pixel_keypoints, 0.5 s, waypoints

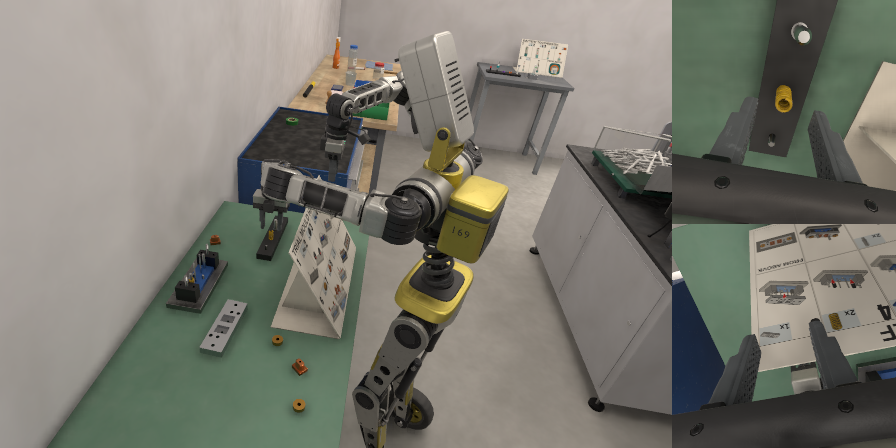R -9 -154 1338, -9 83 55, -14 53 -83, 44. L -217 6 1469, -9 84 54, 99 15 -6, 46. Base. Camera 910, 9 -83 -55

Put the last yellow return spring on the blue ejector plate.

R500368500 L435468513444514513425510513 B500500500
